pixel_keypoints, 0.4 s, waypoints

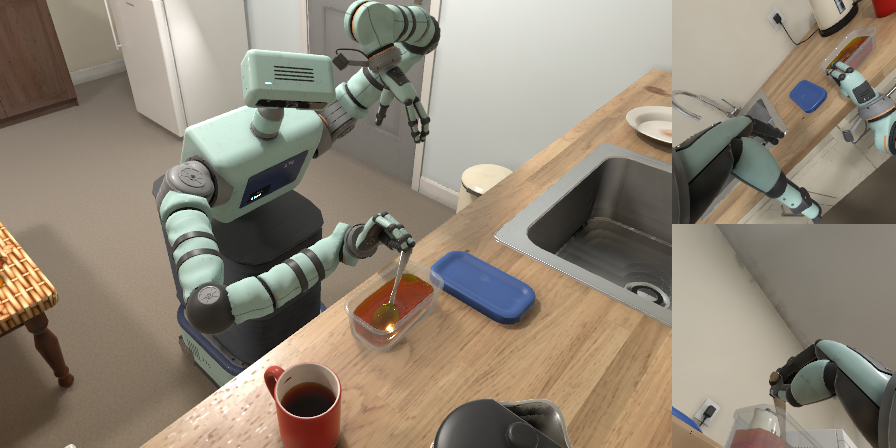R 116 37 846, 56 44 -70, -15 -78 -61, 0, tips 12 35 104, 19 43 106, 5 43 105. L 121 -183 989, 0 80 60, -71 -42 56, 81, tips 13 10 103, 18 -89 104, 3 -90 105. Camera 616, 0 -80 -60

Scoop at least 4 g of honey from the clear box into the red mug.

R526491511569543511569526509t502526487i496482491m499487492 L566267500541345500582370500
